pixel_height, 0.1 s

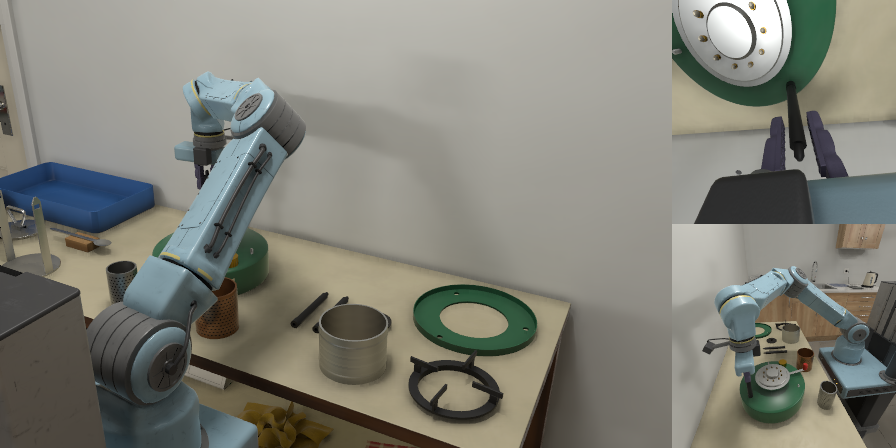R -261 499 1318, 0 100 0, -94 0 34, 23. Camera 668, 0 41 91, 100 -1 0

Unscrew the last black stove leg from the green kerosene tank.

R210185168500548500500
